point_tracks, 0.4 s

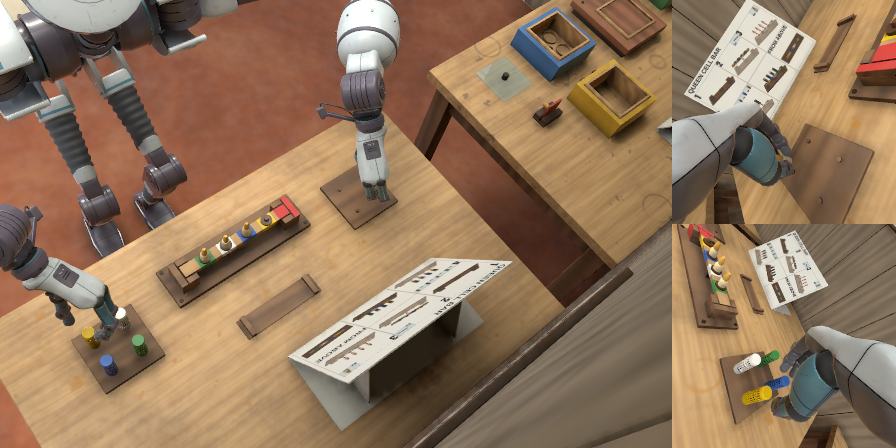R -483 190 1322, -13 71 69, 97 23 -5, 47, tips 21 24 153, 29 91 155, 6 92 154. L 91 -87 1632, 13 43 89, -19 -87 45, 8, tips 22 -45 153, 30 -73 154, 6 -74 154. Base. Camera 1449, 14 -45 -88
0: (77.2, 280.7, 1.239)
1: (68.4, 317.1, 1.324)
2: (101.5, 325.5, 1.320)
3: (0.021, 0.024, 0.153)
4: (0.029, 0.091, 0.155)
5: (0.006, 0.092, 0.154)
10: (368.4, 160.8, 1.524)
11: (371.7, 181.5, 1.638)
12: (374.3, 191.4, 1.625)
13: (0.022, -0.045, 0.153)
14: (0.030, -0.073, 0.154)
15: (0.006, -0.074, 0.154)
base: (0.000, 0.000, 0.000)

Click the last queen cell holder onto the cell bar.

0: (77.0, 280.8, 1.239)
1: (68.3, 317.1, 1.324)
2: (101.4, 325.6, 1.320)
4: (0.029, 0.092, 0.154)
10: (336.2, 161.2, 1.470)
11: (341.9, 184.3, 1.581)
12: (343.7, 191.7, 1.572)
13: (0.023, -0.057, 0.149)
14: (0.029, -0.065, 0.151)
15: (0.006, -0.069, 0.152)
